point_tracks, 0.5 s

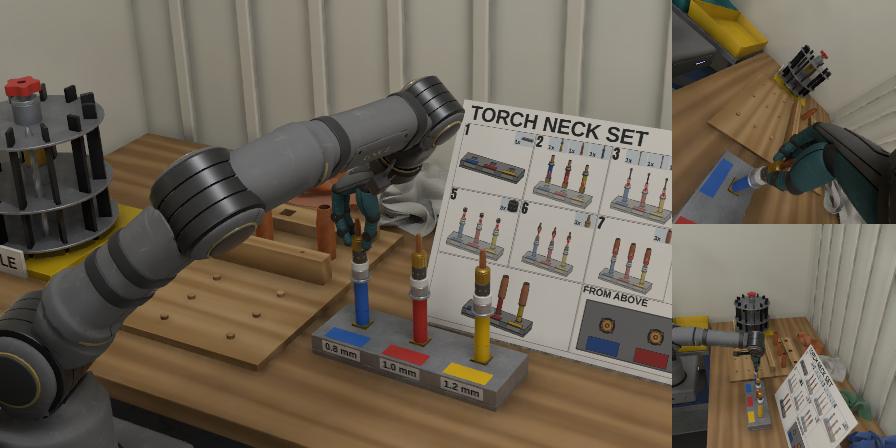R 28 18 1391, 5 90 44, -72 -28 64, 11, tips 12 28 105, 18 52 105, 3 51 106. Base. Camera 792, -5 -89 -45
0: (353.3, 148.3, 1.338)
1: (366.8, 241.2, 1.381)
2: (348.5, 234.0, 1.401)
3: (0.012, 0.028, 0.105)
4: (0.018, 0.052, 0.105)
5: (0.003, 0.051, 0.106)
base: (0.000, 0.000, 0.000)

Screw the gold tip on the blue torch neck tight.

0: (353.3, 147.5, 1.340)
1: (353.6, 240.3, 1.385)
2: (360.3, 233.4, 1.401)
3: (0.014, 0.039, 0.101)
4: (0.018, 0.046, 0.103)
5: (0.004, 0.045, 0.104)
